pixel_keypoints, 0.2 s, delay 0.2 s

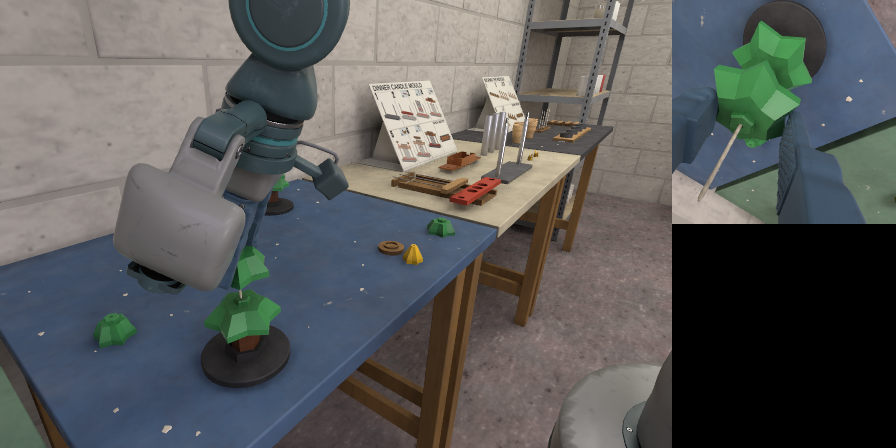R -117 46 387, -36 79 50, -16 47 -87, 51. Camera 1125, 1 -92 -38

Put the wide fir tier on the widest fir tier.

R416457530400573519373633532
